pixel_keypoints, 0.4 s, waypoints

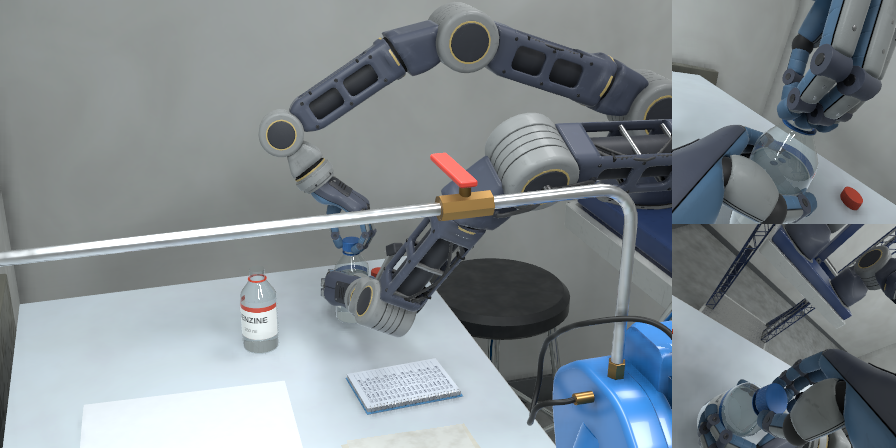R 24 30 1610, 3 92 38, 98 5 -19, 21, tips 12 22 104, 18 58 105, 3 54 105, -10 50 103. L 33 94 1657, 31 -4 95, 95 11 -31, 37, tips 14 -14 104, 18 -63 105, 4 -65 105, -10 -69 102. Camera 787, -2 -92 -38

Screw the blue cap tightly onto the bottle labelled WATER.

R512423500506525500522526501t502518494i500486496m500493497r500500500 L497594501531587502506582499t499464488i498518496m500511497r500507499
